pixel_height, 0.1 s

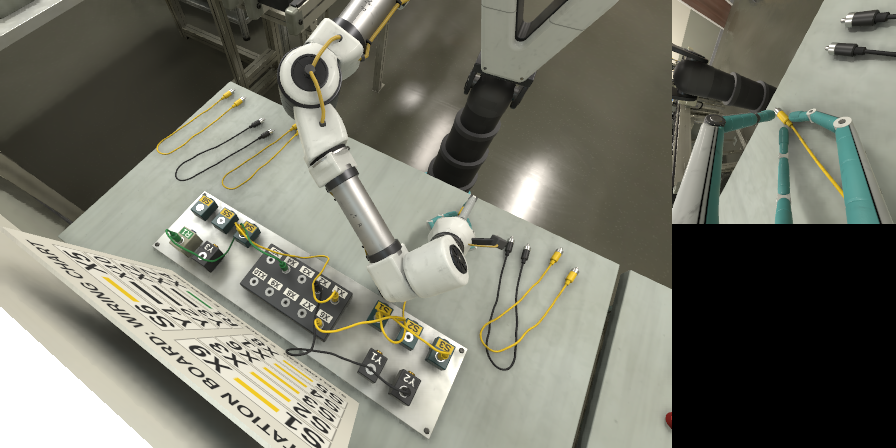R 277 666 363, 44 62 65, -34 79 -51, 22, tips 0 -22 199, 13 7 199, -13 7 200. Base. Camera 688, -2 89 46, 100 2 0

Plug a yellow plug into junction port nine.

R460215016500500500501t500501500i499500500m501500500 B500500500
